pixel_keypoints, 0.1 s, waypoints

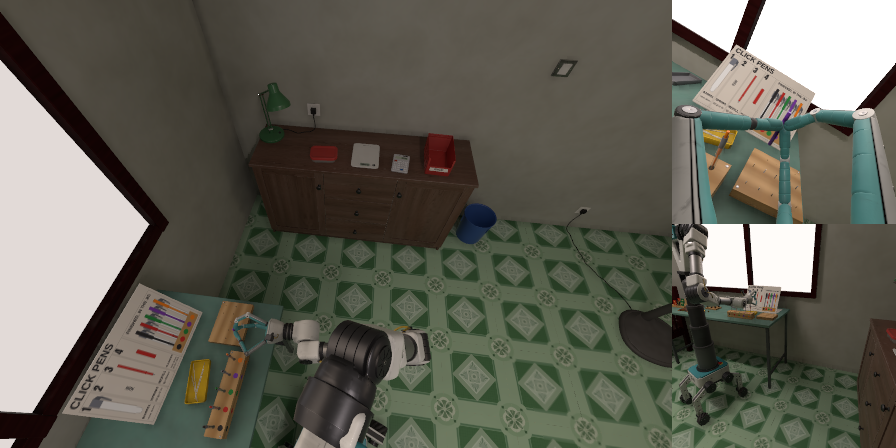R -388 381 1045, -100 -3 2, 3 -81 58, 2, tips 0 -8 166, 5 4 168, -5 5 167. Base. Head -63 54. Camera 2054, 0 -58 -81

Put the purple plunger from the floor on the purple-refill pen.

R425657501392657503393653497t500503499i496496497m504496497 B484554519 E502500
